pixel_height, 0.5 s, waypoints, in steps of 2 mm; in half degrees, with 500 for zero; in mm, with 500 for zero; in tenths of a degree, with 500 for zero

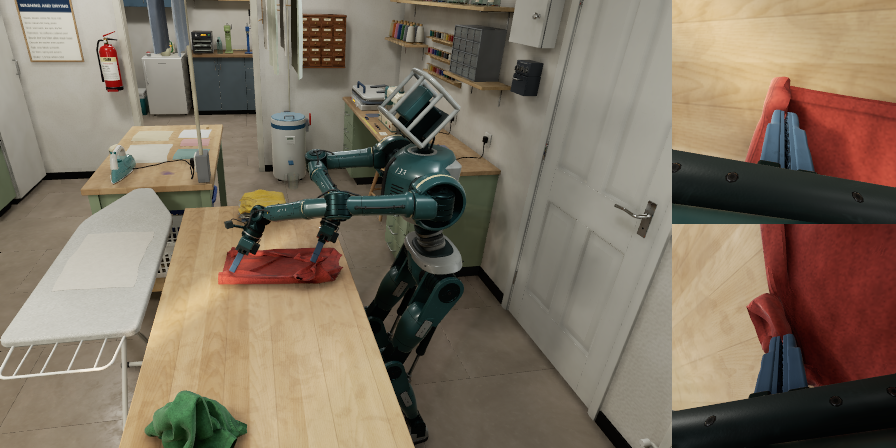R -55 827 1350, -38 79 -49, -5 51 86, 2. L -332 865 1338, -45 83 -33, -7 34 94, 2. Base. Camera 1790, 1 46 89, 100 -2 0

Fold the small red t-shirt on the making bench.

R312252477488496491503 L233266460486502503499 B500500500
